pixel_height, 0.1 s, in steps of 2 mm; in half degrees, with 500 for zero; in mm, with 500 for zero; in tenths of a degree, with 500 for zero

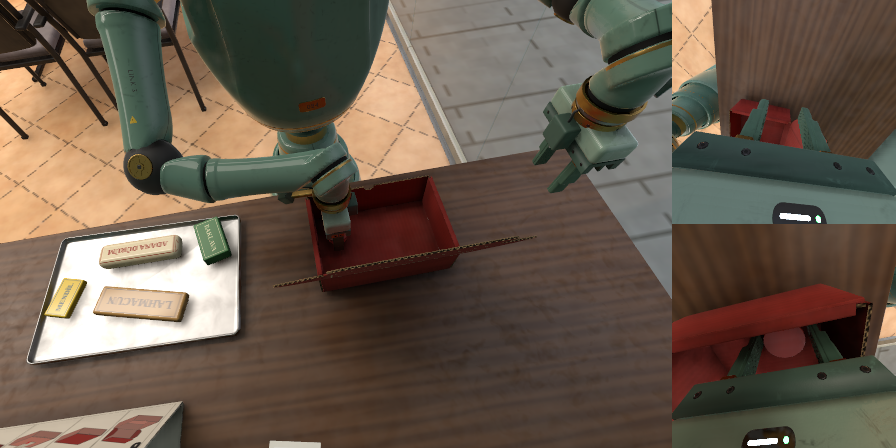R -33 658 363, 0 100 0, -18 0 98, 63. L 307 441 340, 0 100 4, 17 4 -98, 43. Base. Camera 1482, -4 86 50, 100 5 0

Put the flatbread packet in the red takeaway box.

R334227420500500500500 L549170521 B500500500
